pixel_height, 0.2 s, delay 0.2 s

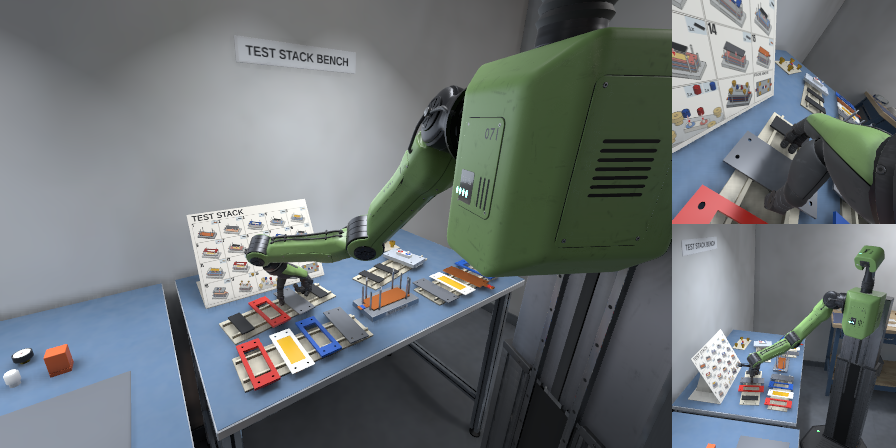R -130 528 837, 1 100 1, 75 -1 67, 68, tips 15 5 124, 24 89 125, 6 88 125, -10 40 66. Base. Camera 559, 0 32 95, 100 -1 0

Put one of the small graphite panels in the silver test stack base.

R293297024499500500499m500500500r500499501 B500500500
